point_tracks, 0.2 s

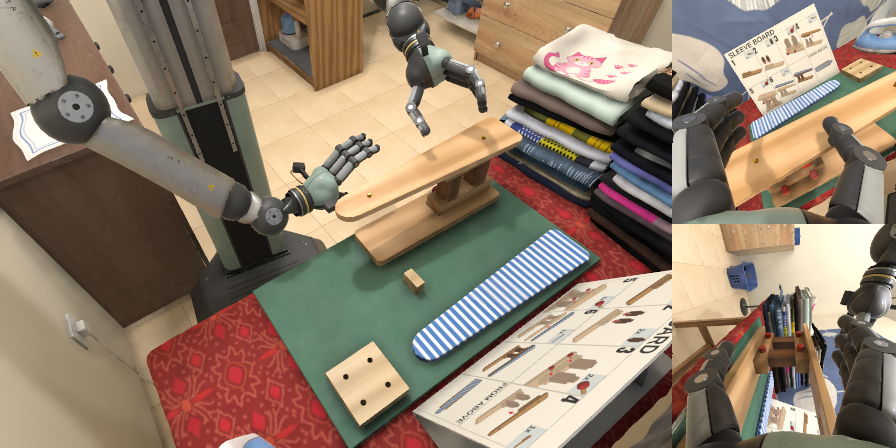R 62 -116 889, 83 -43 36, -2 -66 -75, 119, tips 0 -69 145, 23 67 147, 0 67 147, -23 67 147. L 215 -205 766, 31 88 -35, -87 41 27, 92, tips 0 56 145, 23 -54 147, 0 -54 147, -23 -54 147. Camera 730, -6 -64 -76
0: (316.8, 191.6, 0.845)
1: (362.7, 192.1, 0.941)
2: (364.8, 142.9, 0.837)
3: (0.000, -0.069, 0.145)
4: (0.023, 0.067, 0.147)
5: (0.000, 0.067, 0.147)
6: (-0.023, 0.067, 0.147)
10: (425.7, 64.0, 0.807)
11: (422.9, 127.0, 0.781)
12: (480.0, 97.7, 0.751)
13: (0.000, 0.056, 0.145)
14: (0.023, -0.054, 0.147)
15: (0.000, -0.054, 0.147)
16: (-0.023, -0.054, 0.147)

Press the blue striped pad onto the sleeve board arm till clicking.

0: (316.7, 191.6, 0.845)
1: (362.6, 192.2, 0.941)
2: (364.7, 142.8, 0.837)
4: (0.023, 0.067, 0.146)
5: (0.000, 0.067, 0.146)
6: (-0.023, 0.067, 0.146)
10: (435.4, 64.6, 0.779)
11: (430.7, 132.7, 0.767)
12: (490.1, 103.1, 0.726)
13: (0.000, 0.055, 0.144)
15: (0.000, -0.055, 0.147)
16: (-0.023, -0.055, 0.147)
